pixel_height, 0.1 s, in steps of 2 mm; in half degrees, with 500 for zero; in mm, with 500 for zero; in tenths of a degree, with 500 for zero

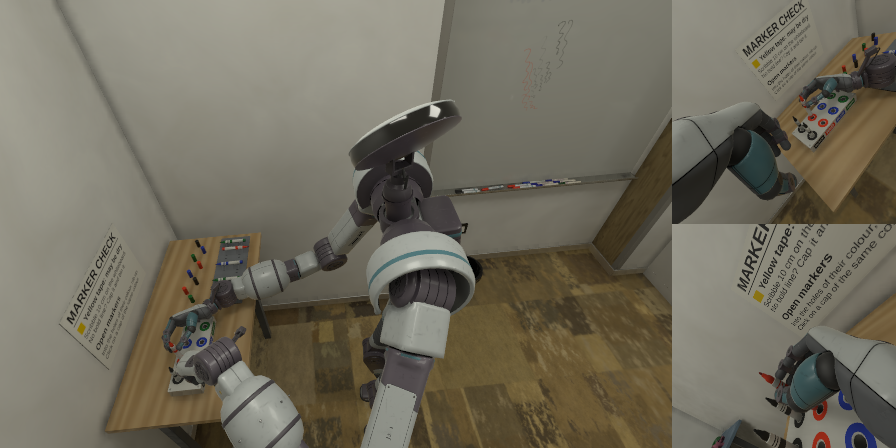R -606 1130 610, 1 0 -100, -100 0 -1, 10, tips 21 45 153, 34 75 154, 9 75 155. L -417 1012 439, 0 100 0, 96 0 -28, 40, tips 21 -28 153, 34 -88 154, 9 -88 154. Base. Camera 2056, -3 69 72, 100 5 0

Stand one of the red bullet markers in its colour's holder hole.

R175344463501500501490t501509497i499496499m500496498 L206378522500500500501t500500500i500501500m500501500 B500500500
